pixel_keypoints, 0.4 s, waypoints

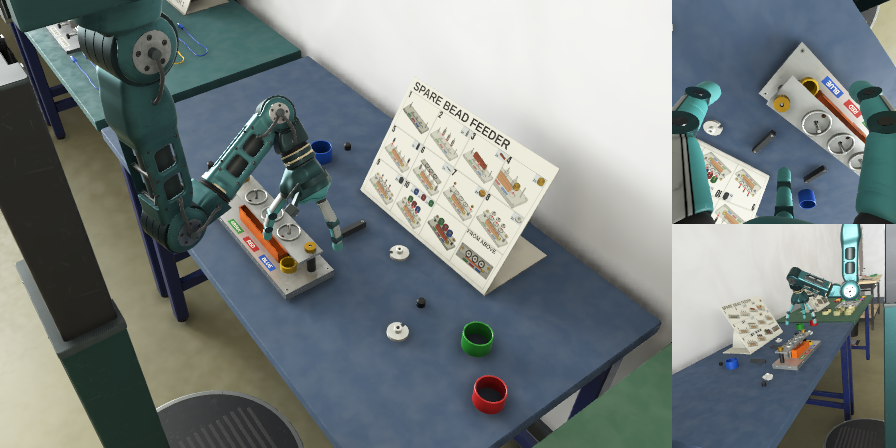R -56 2 1358, 1 73 69, -72 -47 51, 147, tips 0 -80 153, 71 41 153, -71 41 153. Base. Camera 1078, -1 -73 -69

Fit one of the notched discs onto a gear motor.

R453411533484496544430464518t500514500i484491500m516491500 B500500500
